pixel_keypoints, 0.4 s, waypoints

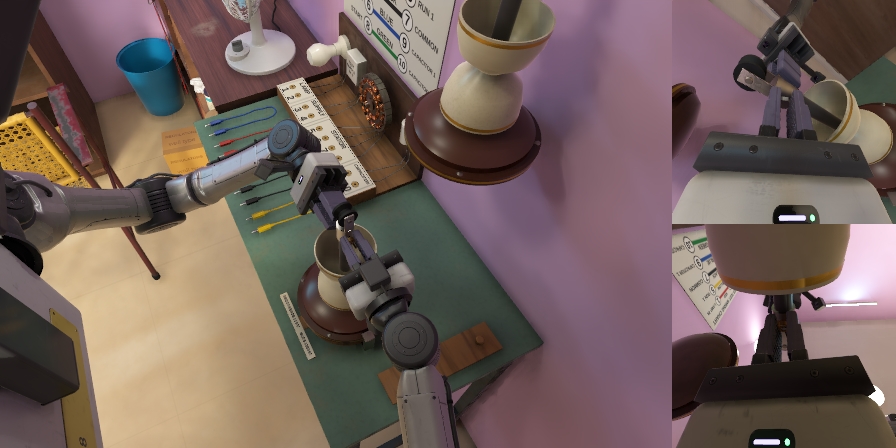R 27 32 696, -43 -74 52, -89 44 -11, 11. L 2 -10 726, 43 75 -50, -38 66 65, 12. Base. Camera 866, -2 -56 -83

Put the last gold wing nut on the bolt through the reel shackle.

R554628501529520503503541500 L471413499498496493503484504 B500500500
